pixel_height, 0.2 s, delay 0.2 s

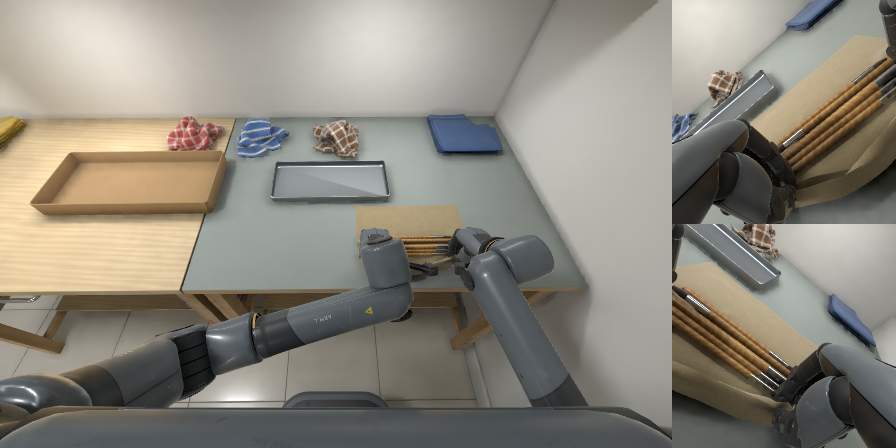R 291 613 334, 0 100 1, 0 -1 100, 0, tips 18 44 120, 24 57 124, 6 53 122, -14 42 57. L 98 613 331, 0 100 0, 0 0 -100, 0, tips 18 -43 120, 24 -57 124, 6 -52 122, -14 -42 57. Base. Head 0 54. Camera 629, 0 81 58, 100 0 0

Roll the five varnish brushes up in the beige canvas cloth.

R455258015500500500500t503524487i498481492m500488494r500500500 L375259015500500500500t504474486i498519492m500511494r500500500 B500500500
